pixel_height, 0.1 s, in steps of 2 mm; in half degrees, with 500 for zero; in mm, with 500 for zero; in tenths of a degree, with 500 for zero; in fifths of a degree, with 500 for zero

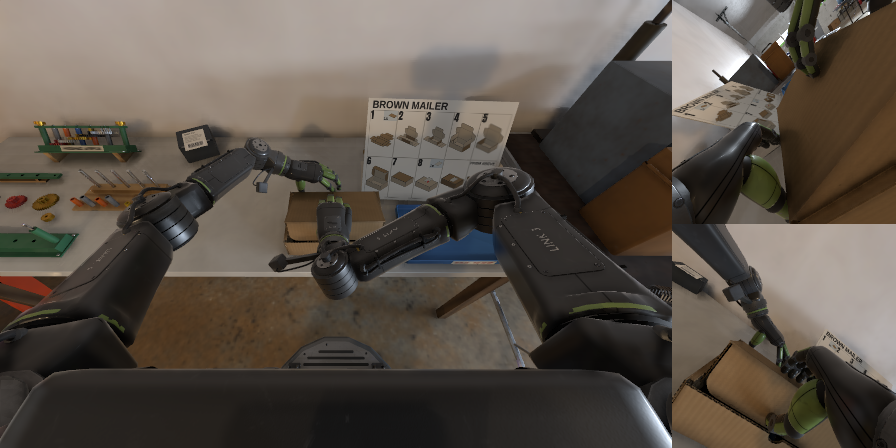R -22 478 337, -2 87 50, -3 -50 86, 61, tips 15 9 124, 21 85 125, 4 85 125, -13 85 121, -27 87 109. L -49 541 493, 33 94 6, -94 33 2, 96, tips 15 12 123, 21 -94 127, 4 -106 125, -12 -107 121, -28 -105 102. Base. Head 0 55. Camera 1299, 0 82 57, 100 0 0

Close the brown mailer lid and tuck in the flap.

R326222411494501500486t500503501i500499501m500500500r500500500l500500500 L319193379500500500500t500500500i501498499m500500500r500500500l500500501 B500500500 E500500
